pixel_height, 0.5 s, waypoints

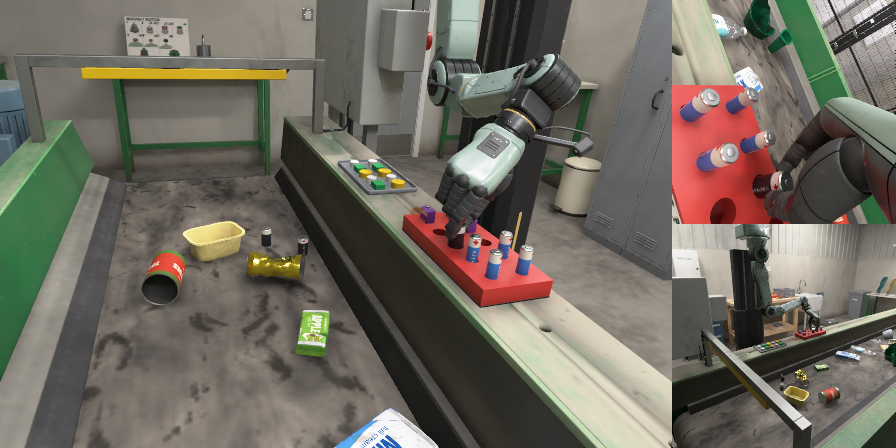R 217 324 728, -22 95 21, -68 1 -73, 9, tips 20 37 148, 21 76 150, 8 54 75, -13 52 67. Base. Camera 590, 2 41 91, 100 -5 0

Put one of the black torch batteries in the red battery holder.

R458230257501500500491t502518494i503482494m500499501r500500500 B500500500
